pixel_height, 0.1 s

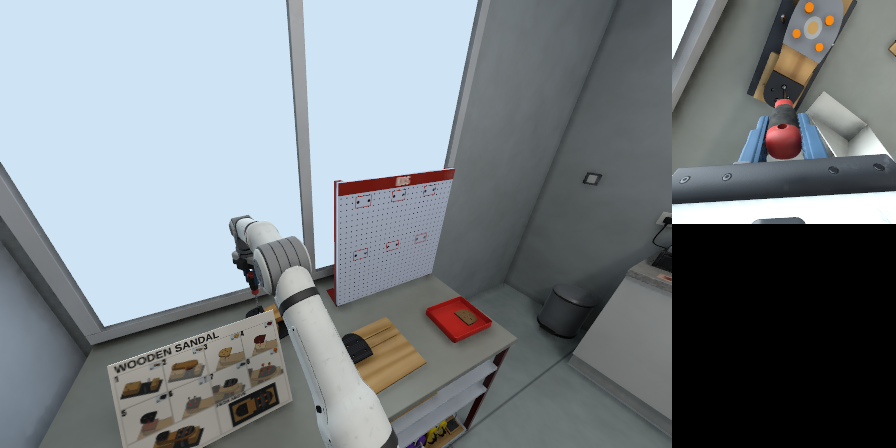R -311 558 676, -1 100 1, 92 1 -38, 31. Base. Camera 843, 0 43 90, 100 0 0

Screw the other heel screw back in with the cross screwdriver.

R252279285501435500491
